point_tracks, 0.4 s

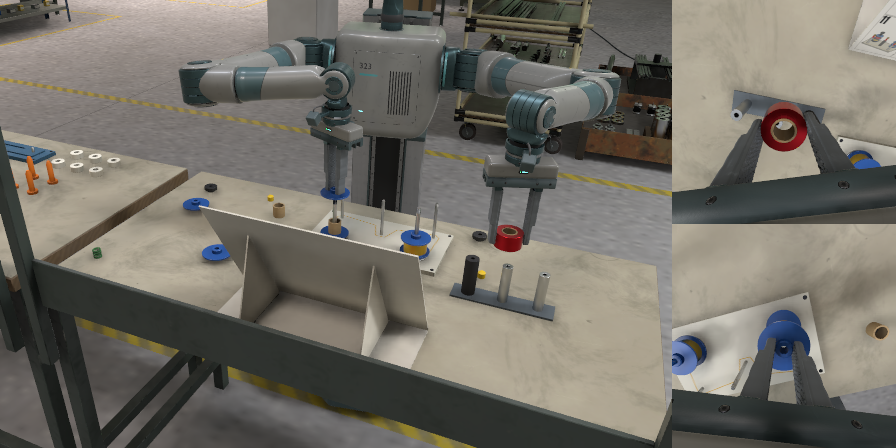R -2 -90 1476, -2 87 49, -69 -36 62, 23. L 346 25 1223, -2 88 48, -100 -4 3, 55. Base. Camera 787, 2 -87 -48
0: (335.2, 139.0, 1.418)
1: (340.4, 188.6, 1.463)
2: (328.1, 182.9, 1.490)
10: (517.2, 181.1, 1.165)
11: (488.8, 234.9, 1.225)
12: (526.5, 236.2, 1.222)
base: (0.000, 0.000, 0.000)

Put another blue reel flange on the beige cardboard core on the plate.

0: (334.5, 149.7, 1.431)
1: (338.4, 197.9, 1.479)
2: (329.0, 193.4, 1.499)
10: (479.1, 162.6, 1.227)
11: (456.1, 214.6, 1.286)
12: (487.2, 215.8, 1.284)
